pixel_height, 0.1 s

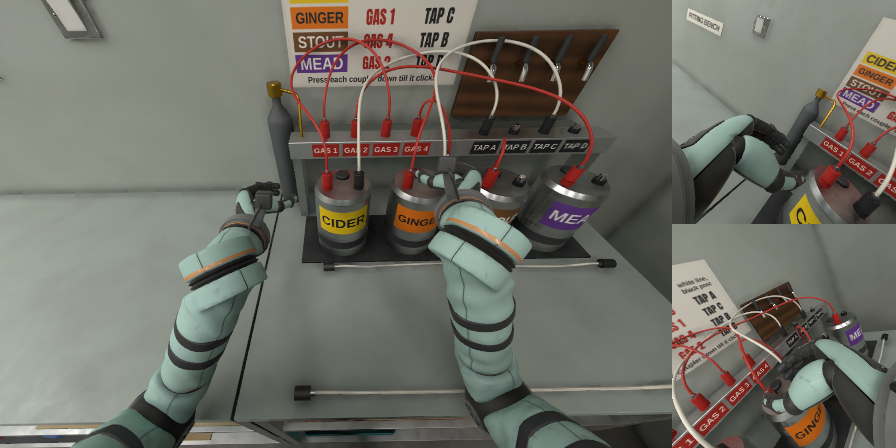R 159 238 361, -40 26 88, 91 2 41, 31, tips 13 17 105, 18 61 105, 3 61 105. L -98 276 352, 58 31 75, 79 -1 -61, 34, tips 13 -16 104, 18 -62 106, 4 -63 105. Base. Head 0 32. Camera 536, -1 71 71, 100 1 0

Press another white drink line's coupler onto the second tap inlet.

R430170298500500500499t501500499m500500500 L282193260500500500499t500500500i500500500m500500500 B500498499 E500500
